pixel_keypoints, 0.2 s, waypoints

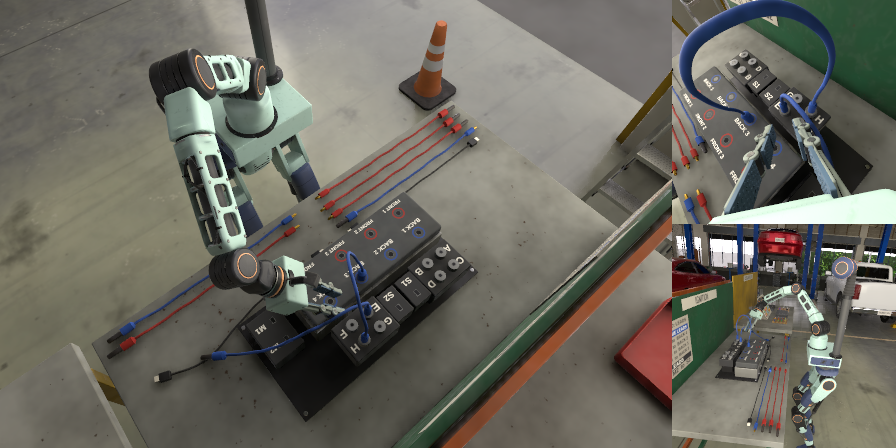R -6 171 980, 61 33 72, 15 85 -51, 32. Base. Camera 1161, -1 -50 -87

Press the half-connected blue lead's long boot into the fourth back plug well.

R447593486484595488487628488 B499500500
